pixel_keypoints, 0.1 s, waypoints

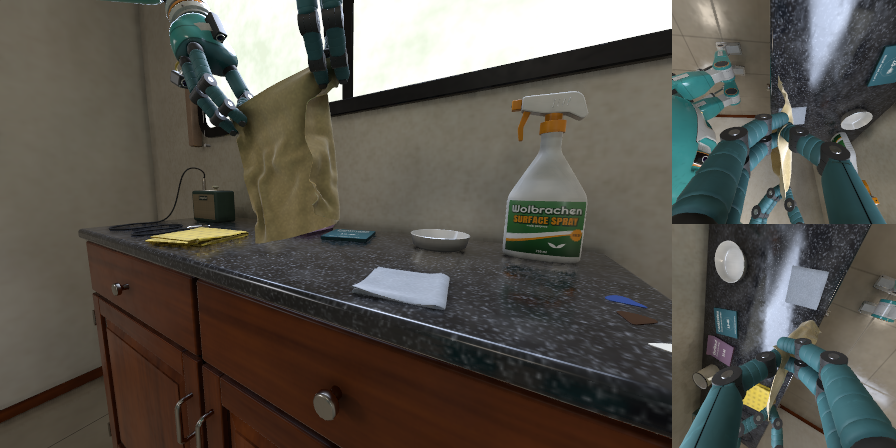R -5 -170 287, 11 89 43, -16 45 -88, 0, tips 0 -4 143, 12 1 145, -12 1 147. L -139 -146 365, 42 91 -5, 51 -19 84, 0, tips 0 3 145, 12 -3 147, -12 -3 147. Head 33 8. Camera 941, 0 -99 -14

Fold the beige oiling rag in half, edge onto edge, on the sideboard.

R480107505488297480481294480t500523485i500482490m500479487 L361218474397342501385339501t500473481i500523487m500523486 E500502
